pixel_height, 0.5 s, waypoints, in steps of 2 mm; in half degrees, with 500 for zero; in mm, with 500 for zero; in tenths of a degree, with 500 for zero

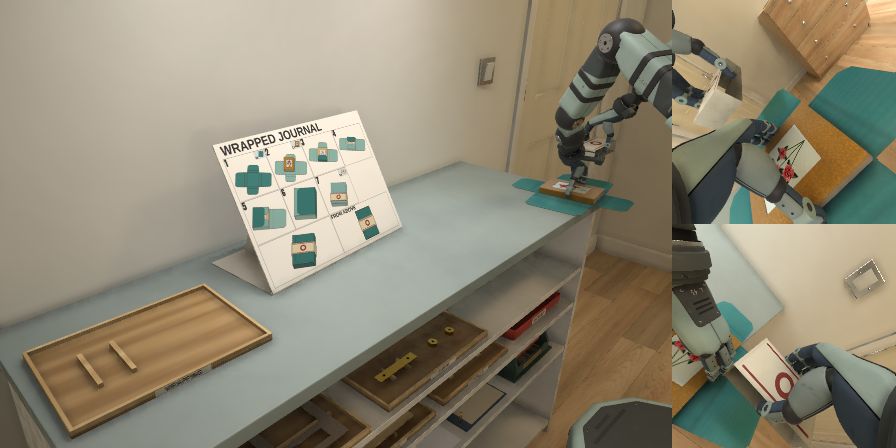R 747 420 1508, 0 100 0, -67 0 74, 44, tips 13 9 104, 18 71 105, 4 62 105, -10 65 102. L 673 521 1423, 0 100 0, -64 0 -77, 81, tips 13 18 99, 17 -95 101, 3 -95 102, -11 -96 99. Base. Camera 1397, 0 40 91, 100 0 0

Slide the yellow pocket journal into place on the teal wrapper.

R594145489500500500485t500506500i500498500m500497500r500499500 L583190437500508500500t500481505i500515505m500507501r500503501 B500500500
